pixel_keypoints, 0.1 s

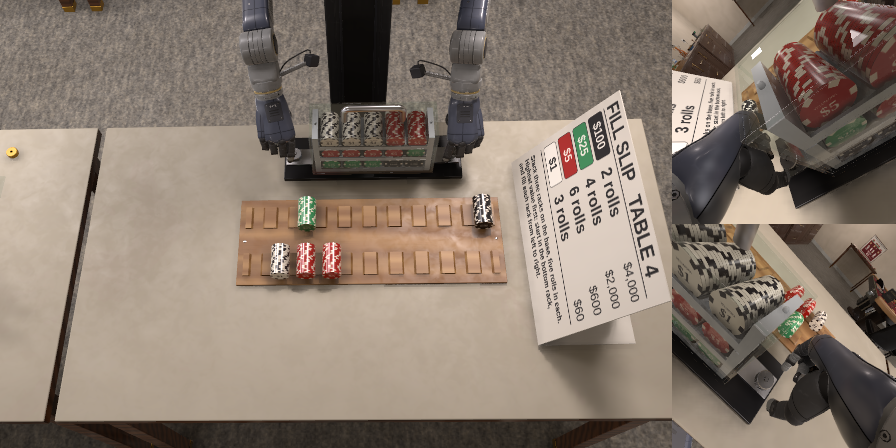R -109 -171 1466, 3 43 90, 23 88 -43, 28, tips 15 17 125, 15 76 125, 6 44 75, -10 40 66, -21 39 60. L 259 -166 1475, 3 43 90, 1 -90 43, 12, tips 2 -28 124, 29 -66 125, 6 -44 69, -10 -42 62, -22 -40 56. Base. Camera 1303, -3 -43 -90

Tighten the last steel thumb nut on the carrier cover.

R445338500448373499453395501t500500500i500500500m500500500l500500500 L621342500613377501614399499t516506500i485495500m500500500r500500500l500500500 B500500500
